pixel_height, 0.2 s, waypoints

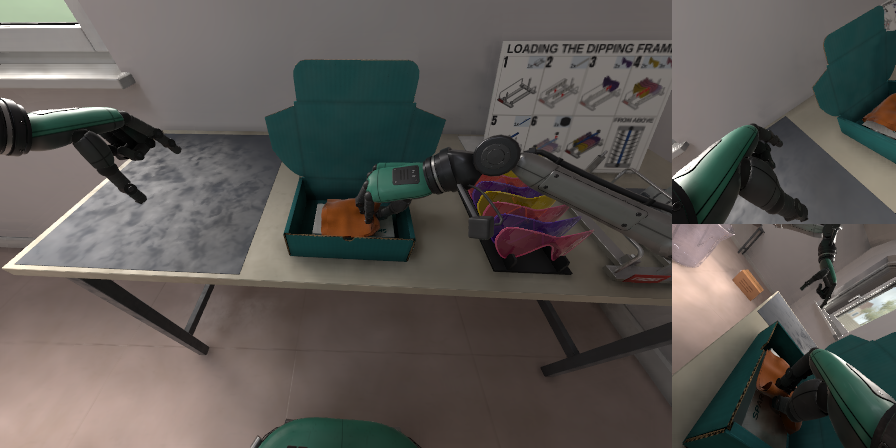R 64 332 323, -22 93 28, -97 -25 4, 0, tips 16 35 126, 25 49 125, 6 50 126, -10 43 56, -22 42 51. L -297 221 323, 27 94 19, -25 26 -93, 61, tips 15 5 125, 15 -98 126, 7 -43 74, -10 -40 66, -21 -39 59. Base. Head 3 34. Camera 392, -1 74 67, 100 1 0

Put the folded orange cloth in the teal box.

R370214061500500500520t499487499i500521501m500519500r500498507l501498507 L155169171500500500499t500500500i500500500m500499500r500500499l500500500 B500500500 E501500
